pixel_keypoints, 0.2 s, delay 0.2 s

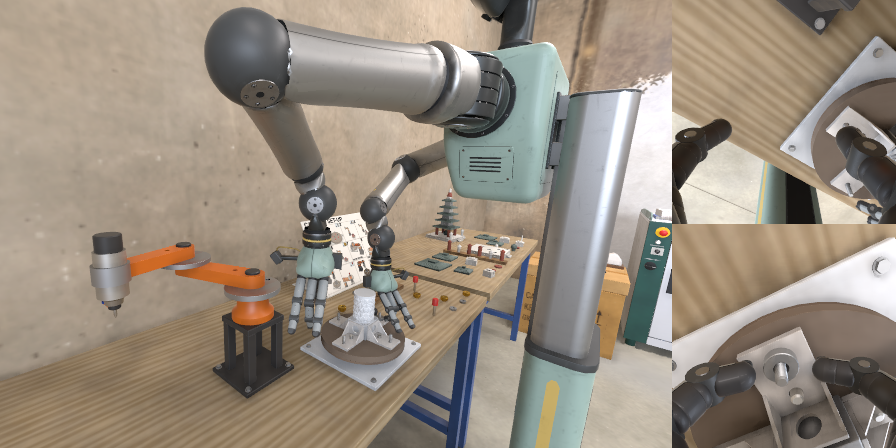R 128 270 920, 1 99 12, 51 9 -85, 35, tips 0 -27 129, 23 103 129, 0 26 130, -23 102 130. L -45 187 687, -4 98 19, 14 -18 97, 74, tips 0 47 145, 23 -101 131, 0 -45 146, -23 -101 131. Base. Camera 496, 4 -98 -19

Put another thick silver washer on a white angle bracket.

R543554494537610498550620489t500499500i500500499m500500500r500501500 L480548500482613504473644495t500500500i500497497m500501500r500498498 B500500500
